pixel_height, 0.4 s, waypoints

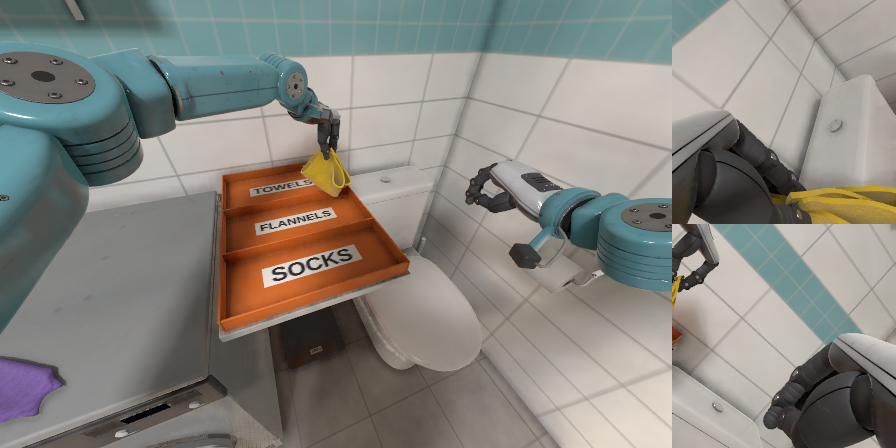R 257 237 352, -10 77 63, -11 -64 76, 0, tips 13 57 115, 21 44 119, 3 56 123. L -14 231 569, 9 98 17, -47 19 -86, 5, tips 13 -29 126, 21 -48 125, 7 -50 126. Base. Head 9 40. Camera 397, 0 65 76, 100 0 0

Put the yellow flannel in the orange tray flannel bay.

R471198160500500500520t501472510i501520506m500508503 L293172125500505500495t507459482i497522488m498514492 E500500
